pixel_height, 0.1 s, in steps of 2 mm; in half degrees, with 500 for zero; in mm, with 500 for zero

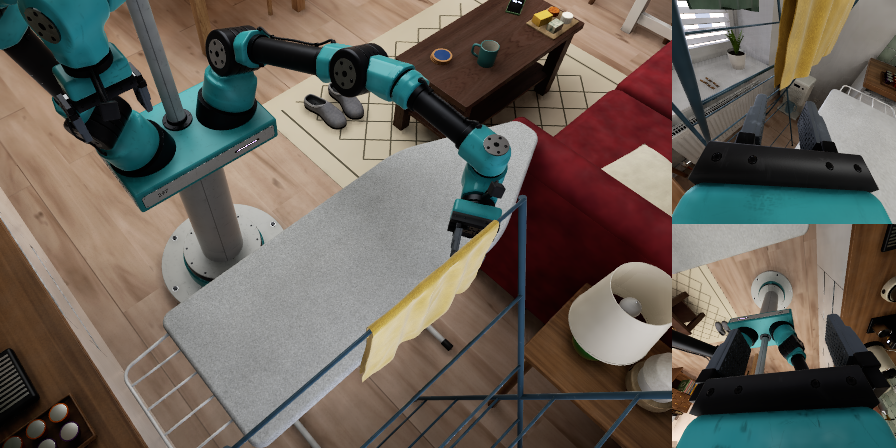R -352 614 613, 0 100 0, -78 0 -63, 94. L 264 909 532, -28 11 -95, -96 0 28, 41. Camera 2008, 0 83 55, 100 0 0

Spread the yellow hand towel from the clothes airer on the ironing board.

L466255550
